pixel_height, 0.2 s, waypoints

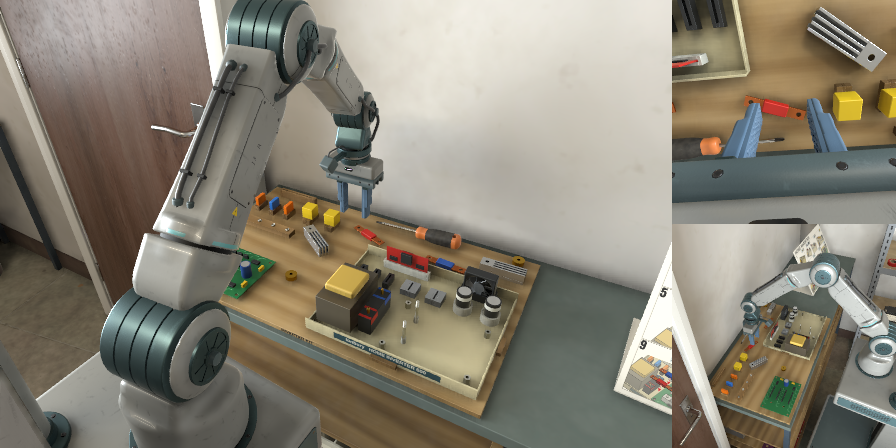R 26 600 910, 1 100 -2, -86 2 51, 42. Base. Camera 702, -1 57 82, 100 2 0

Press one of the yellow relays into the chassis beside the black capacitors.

R339202092502499501500 B500500500
